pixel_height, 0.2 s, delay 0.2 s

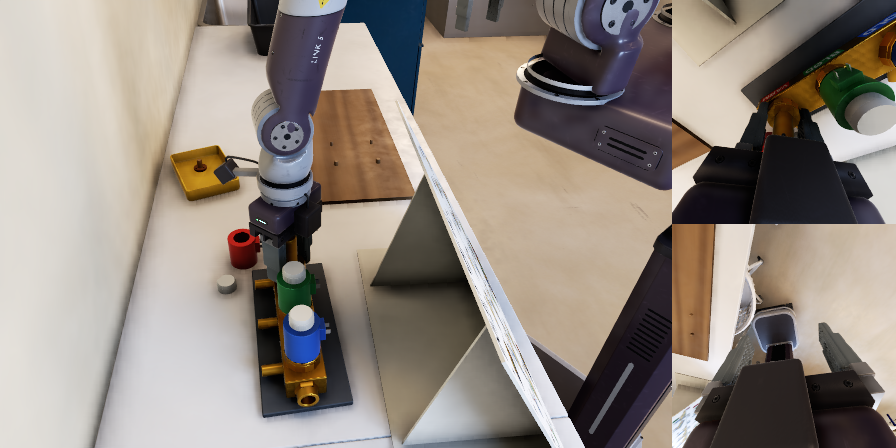R 311 355 1151, 0 100 0, 77 0 64, 94. L -57 512 548, 0 100 0, -57 0 -82, 44. Base. Camera 571, 1 63 78, 100 -2 0

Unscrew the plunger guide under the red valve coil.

R477018217500500500500 L289263059500459500490
